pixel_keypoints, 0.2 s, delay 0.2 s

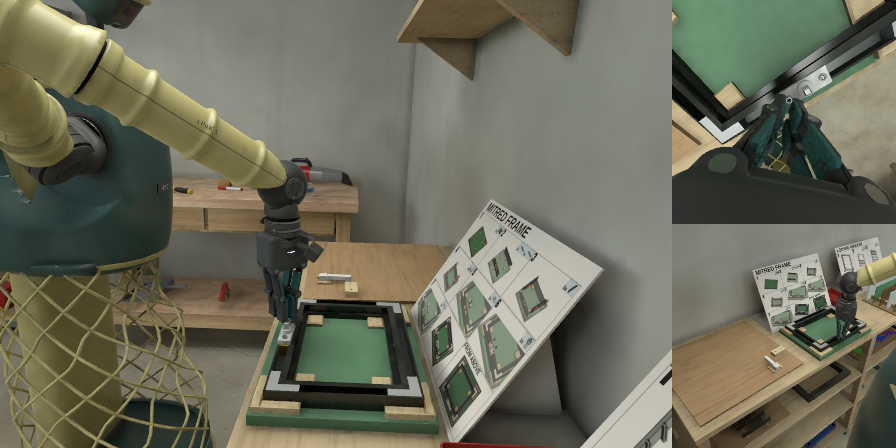R -98 156 806, -3 97 25, -79 13 -60, 7. Camera 1294, 3 -97 -25

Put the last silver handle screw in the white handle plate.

R446533501452623499442627504
